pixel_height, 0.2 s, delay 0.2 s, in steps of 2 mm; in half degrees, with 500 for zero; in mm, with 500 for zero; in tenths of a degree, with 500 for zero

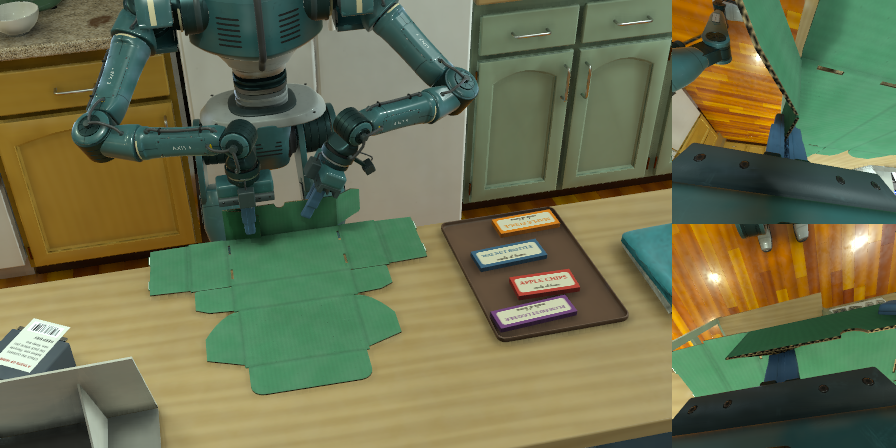R -221 1037 1421, 0 100 0, 98 0 18, 0. L -104 1029 1462, -49 86 -13, 17 -5 -98, 2. Base. Camera 1938, -3 59 81, 100 4 0

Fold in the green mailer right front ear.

R243219471497499497500 L306210454500498500498 B500500500
